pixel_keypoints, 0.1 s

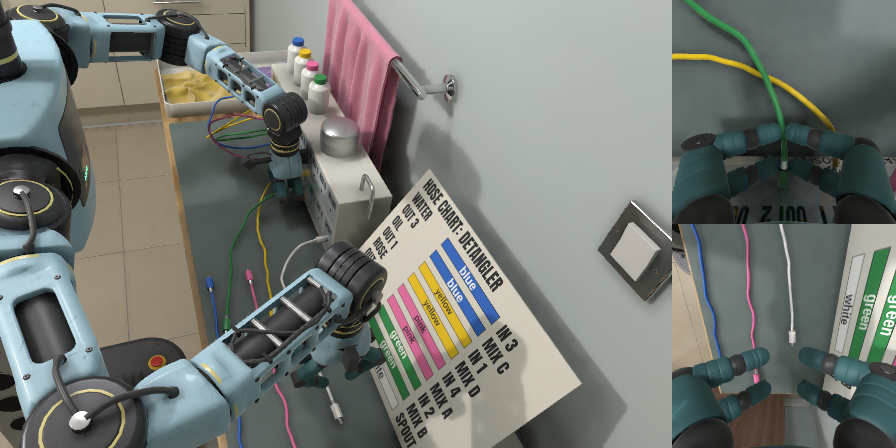R -7 220 752, -10 71 69, 94 -17 31, 24, tips 19 -20 109, 19 20 109, -19 20 109, -19 -20 109. L -115 -62 1155, -7 70 71, -32 -69 65, 1, tips 19 8 109, 19 -10 109, -19 -12 109, -19 12 109. Base. Camera 1590, 10 -71 -69

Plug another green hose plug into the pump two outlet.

R503651500480726500508715500t500500500i500501499m500500500r500499499 L450395501448455499451461503t500492494i500513491m500511492r500489492
